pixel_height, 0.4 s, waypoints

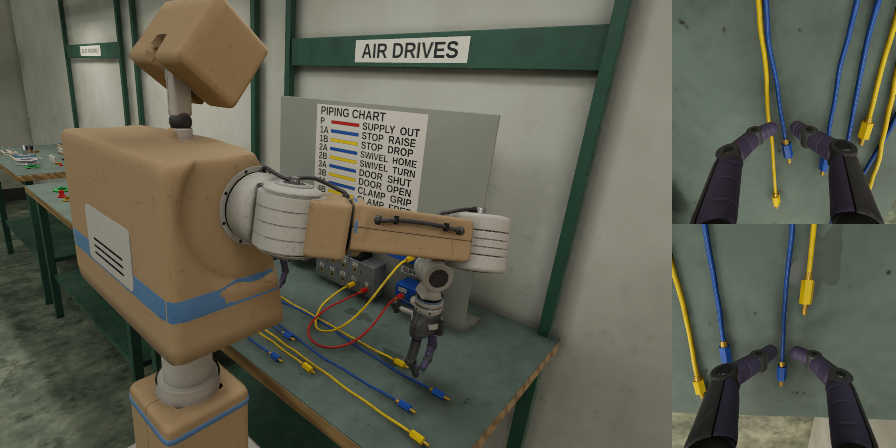R 221 587 798, 0 100 0, 68 0 73, 14, tips 0 -16 146, 0 15 147. L -155 586 1158, 0 100 0, -68 0 -73, 13, tips 0 15 146, 0 -15 147. Base. Camera 631, 2 31 95, 100 -6 0

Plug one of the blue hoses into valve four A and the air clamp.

R425374036500499500499t500500500i500500500 L268286036500489500499t500500500i500500500
